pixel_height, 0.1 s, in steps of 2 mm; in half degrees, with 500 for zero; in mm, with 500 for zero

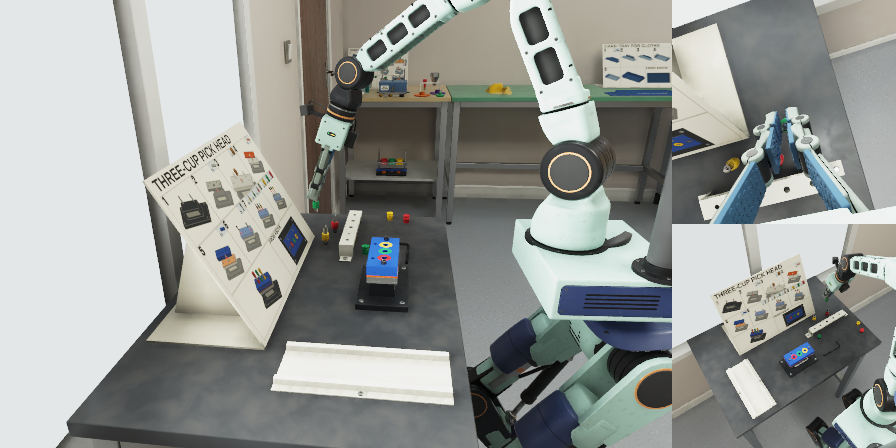R -58 371 1120, -34 94 6, 18 0 98, 9. Camera 1314, -1 38 93, 100 2 0

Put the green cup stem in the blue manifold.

R314188473500500500491
